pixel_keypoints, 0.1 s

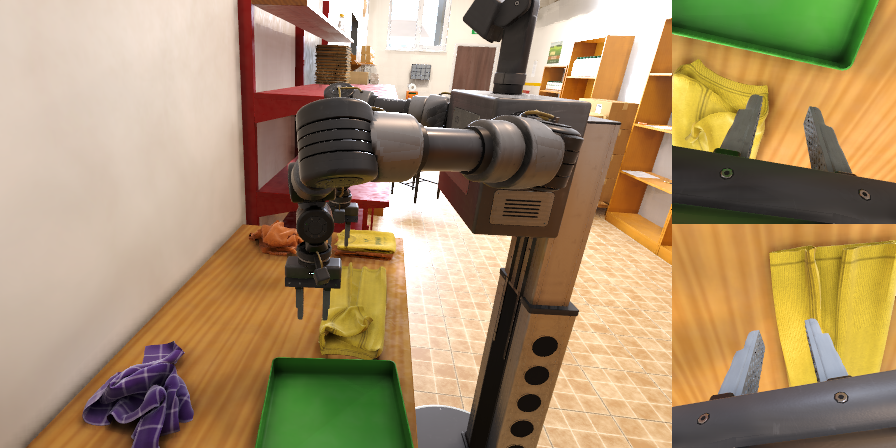R 6 54 1228, -4 93 36, 100 4 0, 39. L -49 187 846, -4 93 36, -100 -4 0, 41. Base. Camera 1414, 4 -93 -36

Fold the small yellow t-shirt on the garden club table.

R503469499491524499511525499 L478556498462631499490632499 B479499546
